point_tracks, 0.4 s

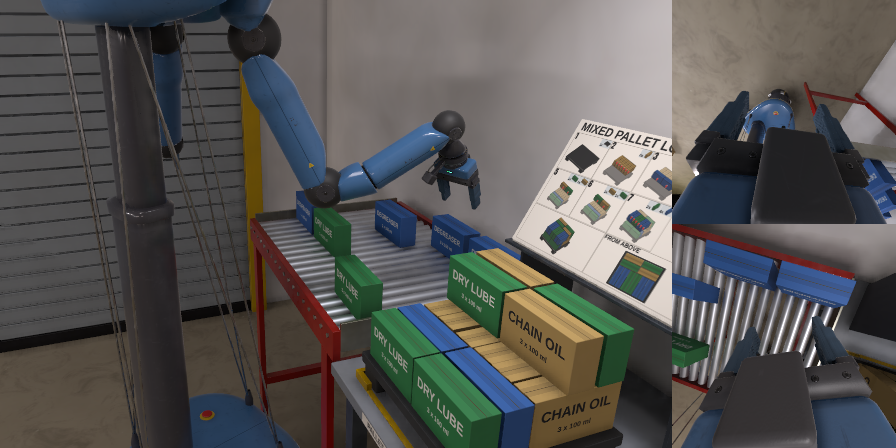R 318 -66 1477, 26 71 65, 74 28 -61, 76. L -634 -209 2108, -1 94 34, 93 -12 36, 94. Base. Camera 687, 1 -94 -34
0: (453.5, 160.7, 1.398)
1: (443.5, 192.6, 1.506)
2: (476.3, 202.1, 1.448)
10: (158.1, 133.1, 2.067)
11: (177.3, 164.4, 2.129)
12: (145.0, 167.1, 2.088)
base: (0.000, 0.000, 0.000)

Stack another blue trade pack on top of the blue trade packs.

0: (459.9, 154.4, 1.457)
1: (442.5, 186.3, 1.560)
2: (478.1, 192.1, 1.524)
10: (158.1, 133.1, 2.067)
11: (177.2, 164.4, 2.128)
12: (144.9, 167.1, 2.088)
